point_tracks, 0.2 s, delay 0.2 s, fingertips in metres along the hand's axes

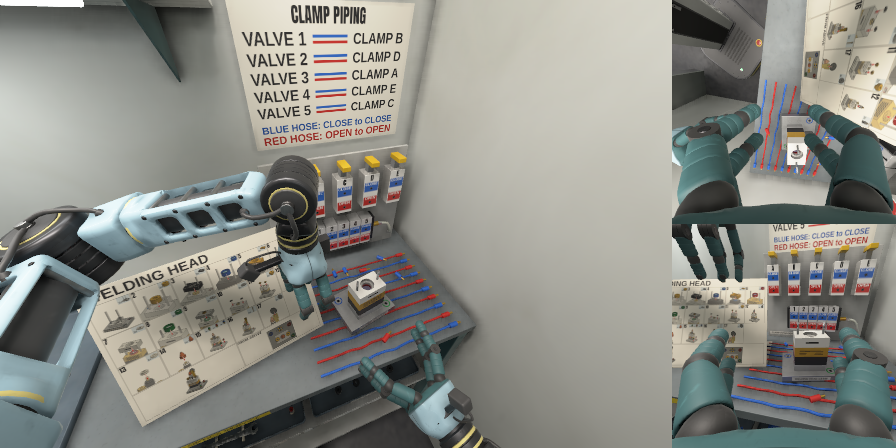R 111 237 447, -51 -59 63, 86 -32 40, 112, tips 19 -66 131, 19 66 131, -19 66 131, -19 -66 131. L -55 129 431, 0 78 63, -51 -54 67, 48, tips 19 33 131, 19 -32 131, -19 -32 131, -19 32 131. Base. Camera 1476, 0 -78 -62
0: (444.0, 417.7, 0.372)
1: (365.3, 367.5, 0.421)
2: (418.1, 330.4, 0.473)
3 thumb: (0.019, -0.066, 0.131)
4 index: (0.019, 0.066, 0.131)
5 middle: (-0.019, 0.066, 0.131)
6 ring: (-0.019, -0.066, 0.131)
10: (298.6, 246.6, 0.356)
11: (297.4, 280.5, 0.454)
12: (313.2, 308.2, 0.408)
13 thumb: (0.019, 0.033, 0.131)
14 index: (0.019, -0.032, 0.131)
15 middle: (-0.019, -0.032, 0.131)
16 ring: (-0.019, 0.032, 0.131)
base: (0.000, 0.000, 0.000)

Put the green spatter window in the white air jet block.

0: (443.2, 418.0, 0.371)
1: (364.5, 367.6, 0.420)
2: (417.5, 330.5, 0.473)
10: (297.6, 246.8, 0.355)
11: (296.6, 280.7, 0.453)
12: (312.4, 308.5, 0.407)
base: (-0.079, 0.069, 0.000)
